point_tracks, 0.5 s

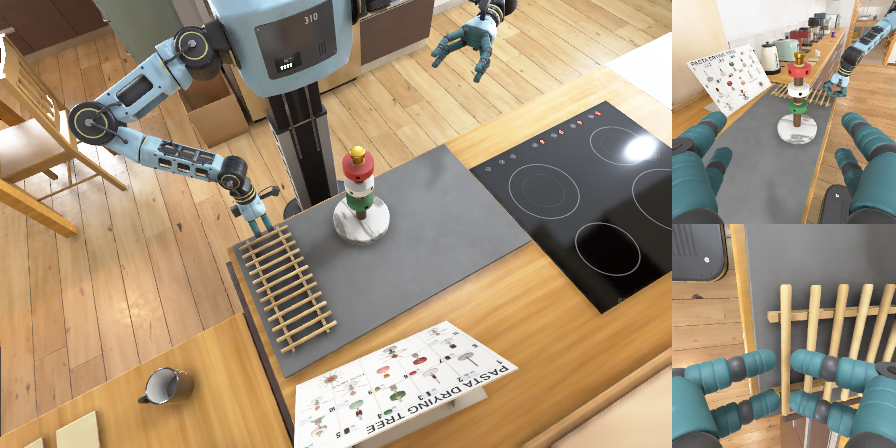R -215 16 1023, 20 65 73, 42 61 -67, 9, tips 19 -13 107, 19 12 106, -19 12 106, -19 -11 106. L 303 -399 856, -57 82 -7, -77 -50 40, 100, tips 19 58 131, 19 -58 131, -19 -58 131, -19 58 131. Base. Camera 939, -9 -47 -88
0: (247.5, 200.2, 0.935)
1: (261.8, 225.3, 1.032)
2: (264.5, 231.4, 1.013)
3: (0.019, -0.013, 0.107)
4: (0.019, 0.012, 0.106)
5: (-0.019, 0.012, 0.106)
6: (-0.019, -0.011, 0.106)
10: (481.6, 26.6, 0.865)
11: (434.8, 56.7, 0.880)
12: (478.4, 71.6, 0.833)
13: (0.019, 0.058, 0.131)
14: (0.019, -0.058, 0.131)
15: (-0.019, -0.058, 0.131)
16: (-0.019, 0.058, 0.131)
base: (0.000, 0.000, 0.000)

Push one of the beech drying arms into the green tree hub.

0: (247.4, 200.4, 0.935)
1: (261.4, 224.8, 1.035)
2: (264.8, 232.3, 1.011)
3: (0.019, -0.016, 0.109)
4: (0.019, 0.016, 0.109)
5: (-0.019, 0.016, 0.109)
6: (-0.019, -0.016, 0.109)
10: (481.2, 27.4, 0.866)
11: (434.5, 57.1, 0.881)
12: (478.1, 72.2, 0.834)
